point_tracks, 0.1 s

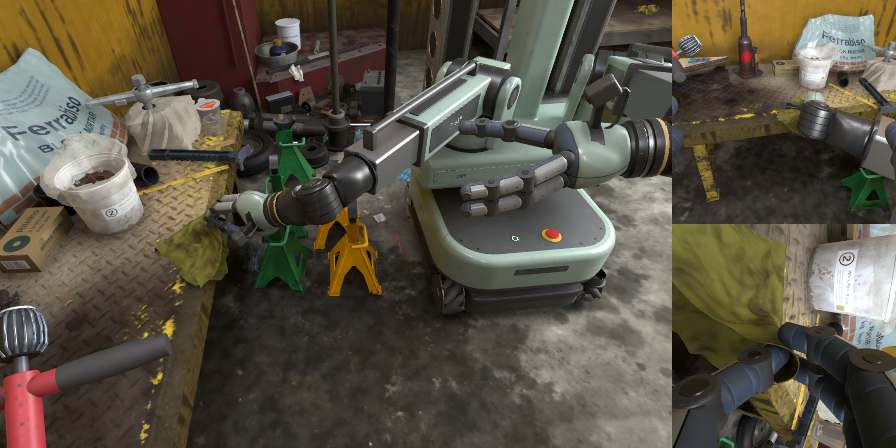R -229 -4 771, -83 13 54, -44 -75 -49, 0, tips 0 -5 146, 12 4 147, -12 5 148. L 158 -74 460, -96 2 29, 20 -67 71, 126, tips 0 75 145, 12 -74 147, -12 -74 147. Camera 1024, -4 -73 -68
0: (261.6, 211.9, 0.706)
1: (219.2, 224.6, 0.776)
2: (213.1, 216.8, 0.766)
3: (0.000, -0.005, 0.146)
4: (0.012, 0.004, 0.147)
5: (-0.012, 0.005, 0.148)
10: (591.3, 151.0, 0.425)
11: (469.6, 127.1, 0.512)
12: (475.0, 198.8, 0.408)
13: (0.000, 0.075, 0.145)
14: (0.012, -0.074, 0.147)
15: (-0.012, -0.074, 0.147)

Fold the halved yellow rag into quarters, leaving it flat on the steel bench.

0: (263.0, 212.8, 0.708)
1: (220.4, 225.3, 0.778)
2: (214.4, 217.5, 0.768)
3: (0.000, 0.019, 0.132)
4: (0.012, -0.014, 0.138)
5: (-0.012, -0.015, 0.137)
10: (591.4, 150.7, 0.425)
11: (469.7, 126.8, 0.512)
12: (475.1, 198.5, 0.408)
